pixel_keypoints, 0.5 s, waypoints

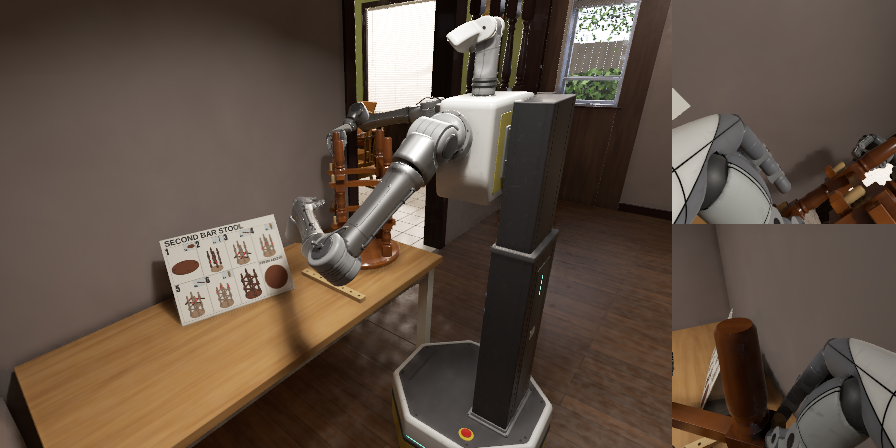R 4 -307 1713, 4 98 -21, -100 3 -3, 0, tips 17 40 134, 17 63 135, 7 49 68, -11 47 60. L -70 -87 1450, 65 -32 69, 76 23 -62, 14, tips 15 -30 134, 16 -72 136, 7 -47 80, -11 -44 71. Base. Camera 1411, -4 -92 -39

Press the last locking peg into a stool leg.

R499359502502397502498397502t501527488i505473487m500500500r500500500 L457478500483465503478463498t500500500i500500500m500500499r500500500 B500500500
